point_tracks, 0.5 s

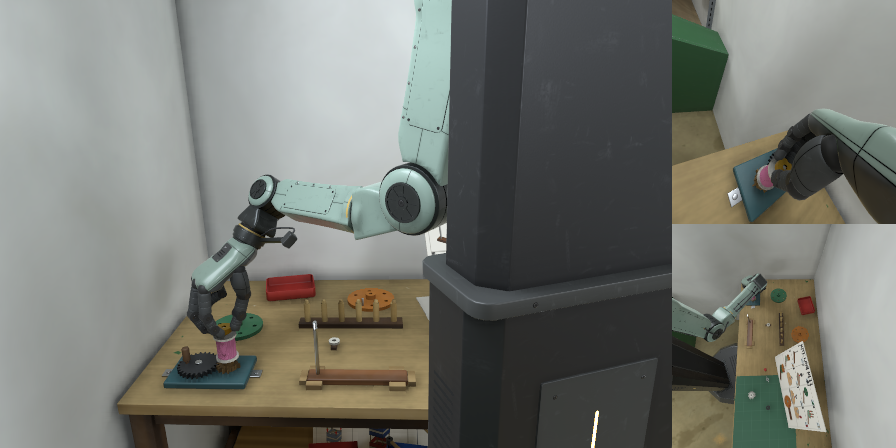R -211 194 941, 4 95 30, -87 18 -46, 16, tips 20 40 148, 31 72 148, 9 78 150, -14 51 67. Base. Camera 1321, -5 -96 -29
0: (217.5, 266.4, 0.905)
1: (233.8, 321.9, 0.949)
2: (215.3, 327.2, 0.932)
3: (0.020, 0.040, 0.148)
4: (0.031, 0.072, 0.148)
5: (0.009, 0.078, 0.150)
6: (-0.014, 0.051, 0.067)
base: (0.000, 0.000, 0.000)

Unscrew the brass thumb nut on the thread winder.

0: (215.7, 265.1, 0.912)
1: (225.0, 320.5, 0.957)
2: (221.2, 325.7, 0.937)
3: (0.022, 0.063, 0.139)
4: (0.029, 0.064, 0.145)
5: (0.008, 0.064, 0.145)
6: (-0.013, 0.051, 0.068)
